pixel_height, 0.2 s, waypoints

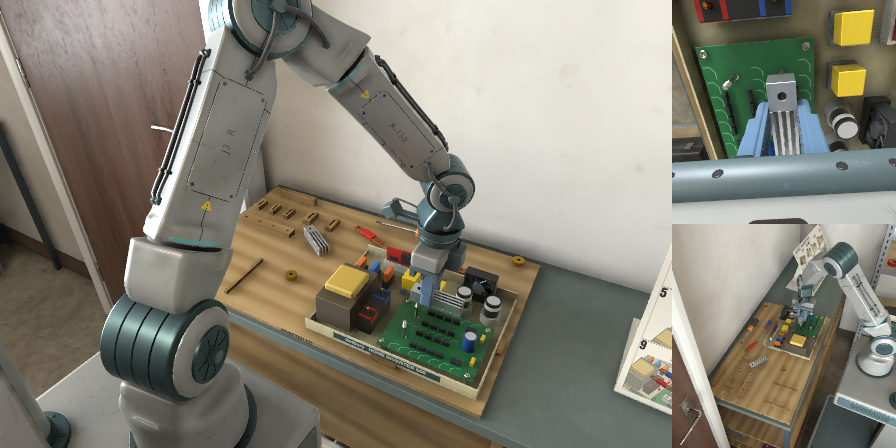R 149 608 650, -2 100 1, 50 0 87, 23. Base. Camera 702, -1 57 82, 100 2 0

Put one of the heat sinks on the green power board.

R429293091499501499477 B500500500
